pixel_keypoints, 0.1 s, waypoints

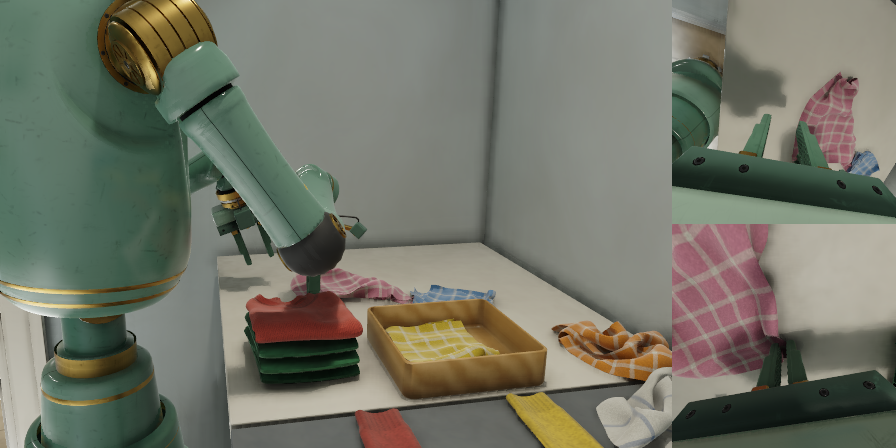R -43 137 1158, -1 96 27, 21 26 -94, 9. L -157 61 1233, 28 88 39, 93 -35 12, 36. Base. Camera 1222, 1 -97 -24

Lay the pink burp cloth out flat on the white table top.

R477517504475603501477609506 L402465500 B500500500
